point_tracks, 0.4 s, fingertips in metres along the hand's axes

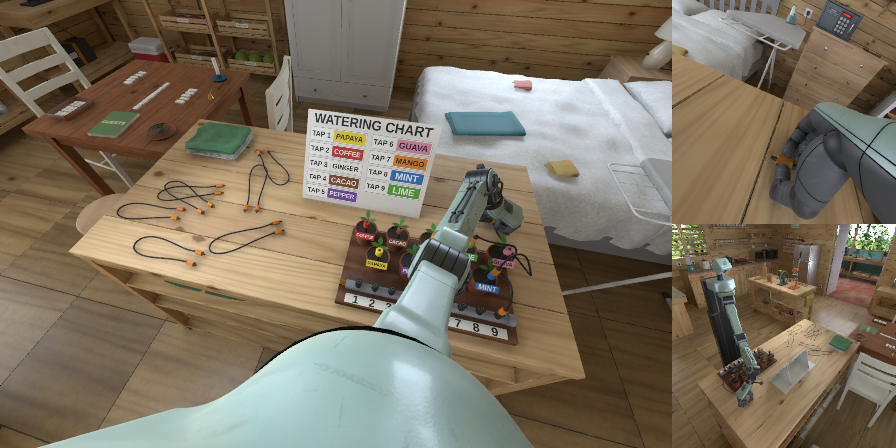R 539 -1 922, 10 43 90, 94 25 -23, 3, tips 23 38 128, 24 69 130, 8 53 89, -13 48 79. Base. Camera 1548, 0 -61 -79
0: (509.4, 205.6, 0.815)
1: (488.9, 221.9, 0.925)
2: (496.3, 223.6, 0.919)
3 thumb: (0.023, 0.038, 0.128)
4 index: (0.024, 0.069, 0.130)
5 middle: (0.008, 0.053, 0.089)
6 ring: (-0.013, 0.048, 0.079)
base: (0.000, 0.000, 0.000)

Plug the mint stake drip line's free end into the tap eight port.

0: (509.2, 205.9, 0.816)
1: (489.3, 222.3, 0.926)
2: (495.5, 223.8, 0.921)
3 thumb: (0.023, 0.041, 0.126)
4 index: (0.024, 0.066, 0.129)
5 middle: (0.008, 0.053, 0.082)
6 ring: (-0.013, 0.048, 0.074)
